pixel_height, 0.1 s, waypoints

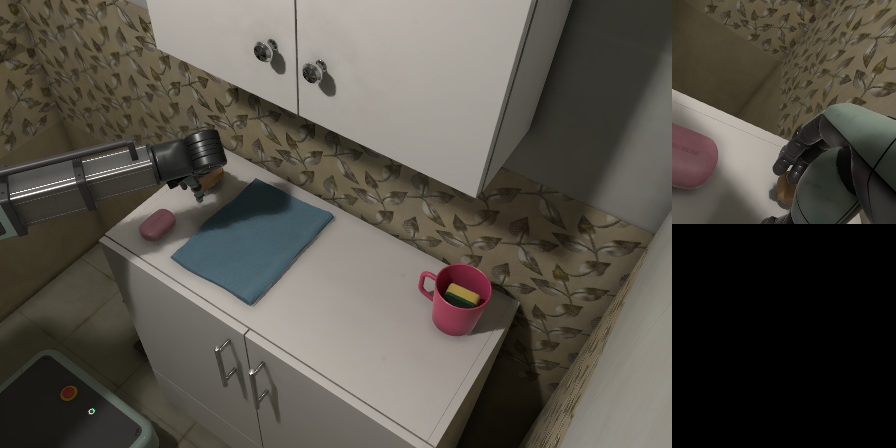R -301 1024 983, 6 100 5, -61 -1 79, 38, tips 15 20 125, 24 74 126, 6 74 125, -10 40 66. Camera 1098, 2 76 65, 100 -2 0

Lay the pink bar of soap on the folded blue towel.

R166200077495476504505t500498500i500502500m500502500r500500500
